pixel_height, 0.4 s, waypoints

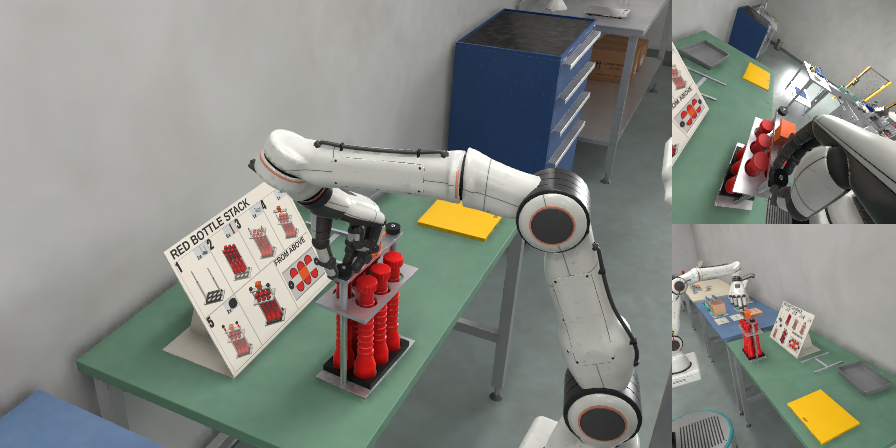R 13 758 1185, 1 100 -1, 77 0 64, 26, tips 21 40 177, 34 87 178, 9 88 178, -15 61 80, -31 59 73. Base. Camera 1052, 0 49 87, 100 0 0

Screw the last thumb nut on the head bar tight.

R343261300500442500516t500492500i500510500m500509500r500499506l500499505 B500500500
